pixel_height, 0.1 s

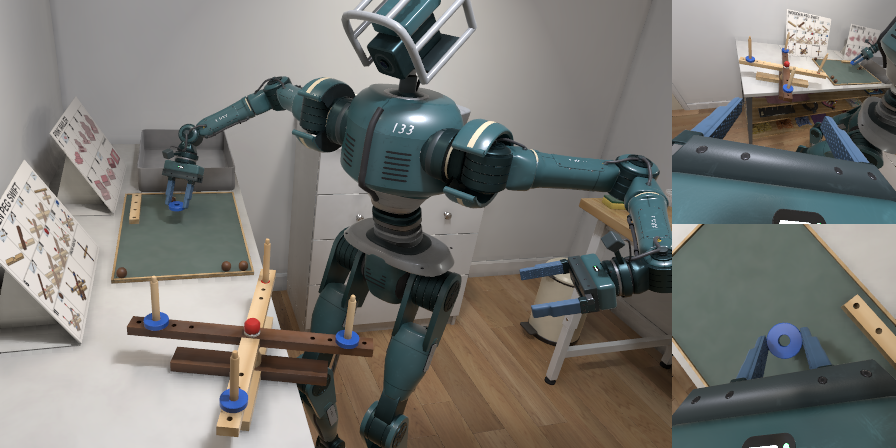R -412 713 1500, -11 88 -47, -98 0 22, 46. L 395 494 805, -92 37 13, 14 0 99, 110. Base. Camera 796, 4 44 90, 100 -10 0

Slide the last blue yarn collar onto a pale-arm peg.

R180199112499489500490 L532290302 B500500500
